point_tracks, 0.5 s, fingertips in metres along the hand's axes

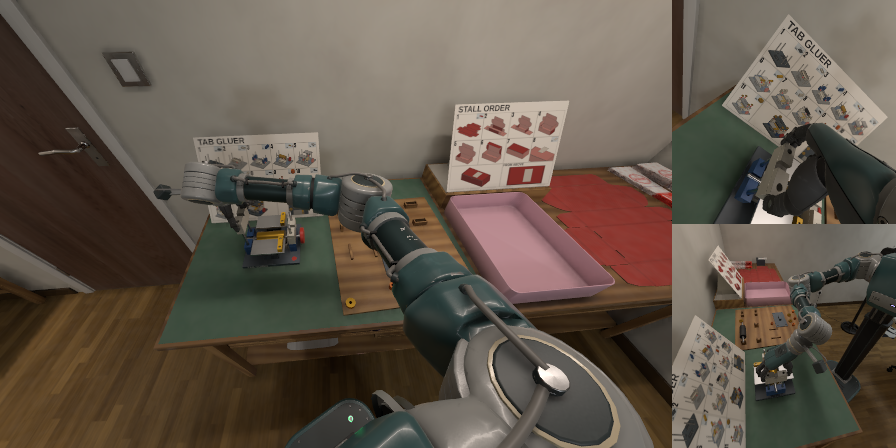R -283 -23 658, 3 67 74, -9 -73 67, 75, tips 15 3 125, 24 93 126, 6 93 126, -11 43 56, -22 42 51. Base. Head -30 47. Camera 620, 0 -68 -73
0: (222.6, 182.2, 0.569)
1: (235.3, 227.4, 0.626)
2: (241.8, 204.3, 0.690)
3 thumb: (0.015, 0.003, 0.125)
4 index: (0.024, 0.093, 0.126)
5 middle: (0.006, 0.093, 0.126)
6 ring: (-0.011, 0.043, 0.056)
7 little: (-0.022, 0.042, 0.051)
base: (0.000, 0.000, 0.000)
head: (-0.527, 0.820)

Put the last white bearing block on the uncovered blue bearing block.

0: (223.2, 183.8, 0.573)
1: (236.4, 226.6, 0.634)
2: (241.8, 207.1, 0.688)
3 thumb: (0.015, 0.013, 0.125)
4 index: (0.023, 0.086, 0.126)
5 middle: (0.006, 0.089, 0.126)
